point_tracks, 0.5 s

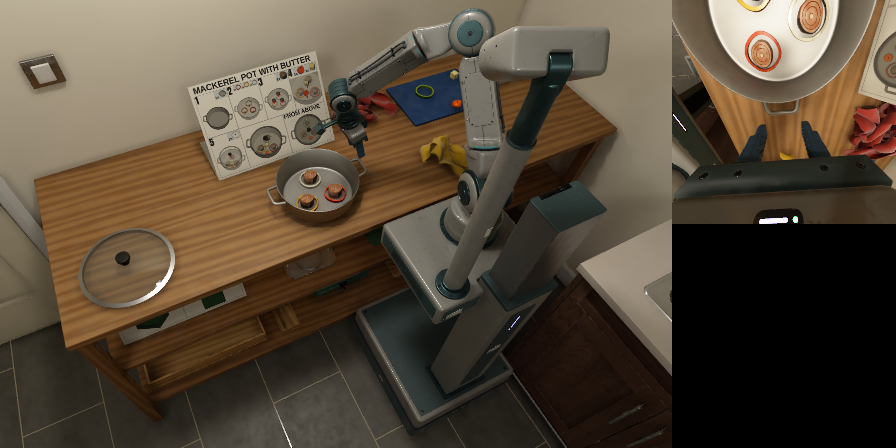R 61 -231 1468, 20 47 86, -46 -73 51, 49. Base. Camera 1207, 3 -58 -81
0: (348.2, 120.4, 1.365)
1: (360.8, 153.9, 1.450)
2: (349.9, 139.0, 1.485)
base: (0.000, 0.000, 0.000)

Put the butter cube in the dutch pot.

0: (374.3, 99.2, 1.413)
1: (385.7, 131.3, 1.501)
2: (374.7, 118.5, 1.533)
